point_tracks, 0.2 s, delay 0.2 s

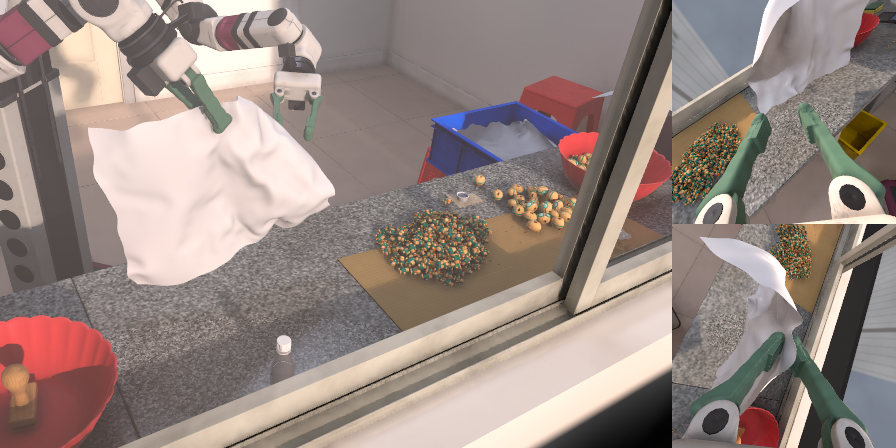R -160 -139 837, 52 62 60, 64 18 -74, 1. L -76 -169 1120, -3 85 -53, -100 -6 -4, 36. Camera 1433, 8 -83 -56
0: (154.1, 49.1, 0.766)
1: (211.9, 118.7, 0.845)
2: (219.8, 119.6, 0.830)
10: (297.0, 79.7, 1.184)
11: (277.2, 127.3, 1.119)
12: (308.4, 129.5, 1.121)

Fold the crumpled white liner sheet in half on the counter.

0: (154.0, 49.0, 0.766)
1: (212.0, 118.5, 0.845)
2: (219.6, 119.4, 0.830)
10: (297.0, 79.7, 1.184)
11: (277.2, 127.3, 1.119)
12: (308.4, 129.4, 1.121)
